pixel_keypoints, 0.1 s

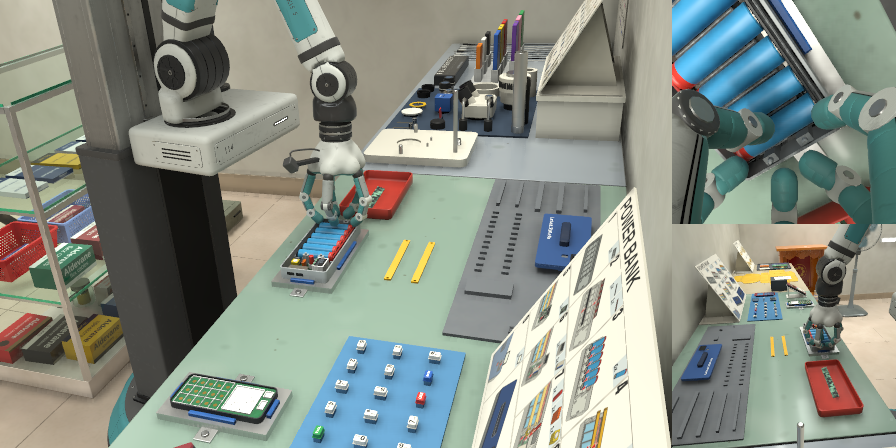R 5 -14 1265, 3 94 34, 33 -33 88, 25, tips 0 -24 143, 35 -7 146, 11 15 141, -11 16 141, -34 -7 146. Base. Camera 1343, -7 -90 -44

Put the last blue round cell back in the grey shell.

R499397501499493506504484498t500506497i473505488m495493495r505493495l527505488 B500500500
